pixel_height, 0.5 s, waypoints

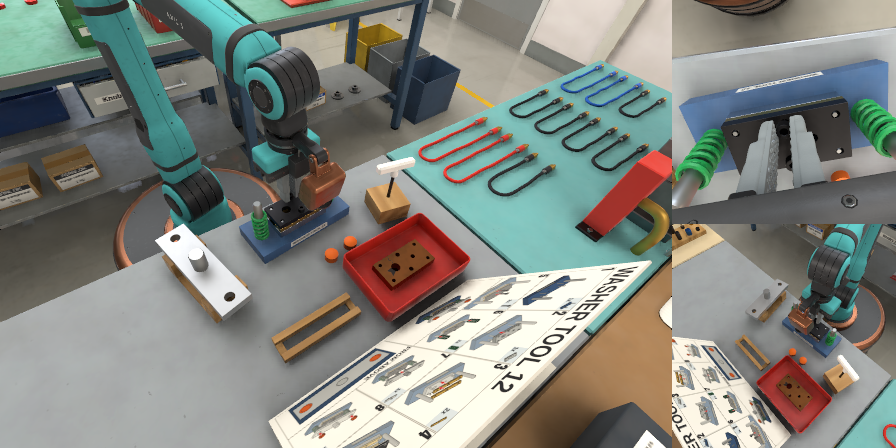R -61 497 479, 0 100 1, 76 0 65, 12. Camera 575, 5 77 63, 100 -6 0

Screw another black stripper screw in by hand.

R289191078500603500497
